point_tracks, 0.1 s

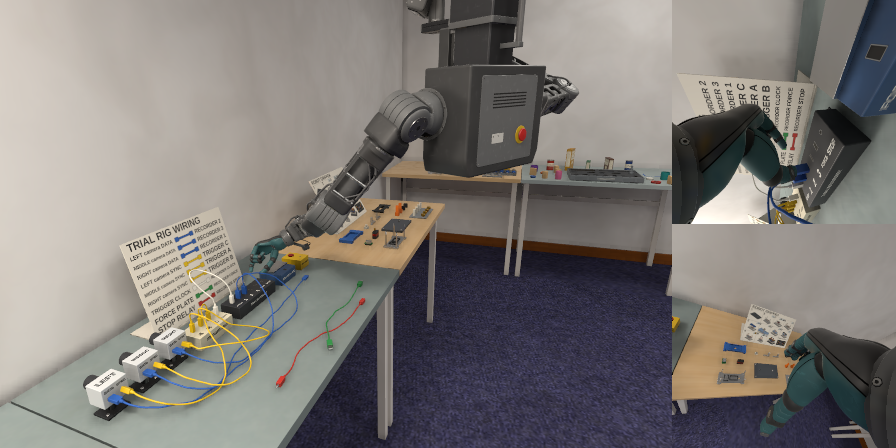R 433 -475 1620, 4 95 30, -60 -22 77, 96, tips 15 -12 123, 21 106 124, 4 106 125, -13 107 122. L -275 161 1435, -34 80 -49, 90 14 -41, 18, tips 15 -24 124, 15 -70 125, 7 -44 71, -10 -41 64. Base. Camera 681, -4 -95 -30
0: (446.0, 70.4, 1.583)
1: (456.8, 102.8, 1.575)
2: (433.2, 102.8, 1.665)
3: (0.015, -0.012, 0.123)
4: (0.021, 0.106, 0.124)
5: (0.004, 0.106, 0.125)
6: (-0.013, 0.107, 0.122)
10: (270.7, 240.7, 1.493)
11: (260.9, 270.0, 1.427)
12: (251.9, 268.0, 1.443)
13: (0.015, -0.024, 0.124)
14: (0.015, -0.070, 0.125)
15: (0.007, -0.044, 0.071)
16: (-0.010, -0.041, 0.064)
base: (0.000, 0.000, 0.000)

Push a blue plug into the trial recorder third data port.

0: (446.1, 70.6, 1.584)
1: (456.9, 102.9, 1.575)
2: (433.2, 103.0, 1.665)
10: (277.8, 231.7, 1.511)
11: (269.4, 261.3, 1.451)
12: (260.5, 259.5, 1.466)
13: (0.016, -0.024, 0.124)
15: (0.007, -0.044, 0.073)
16: (-0.010, -0.040, 0.066)
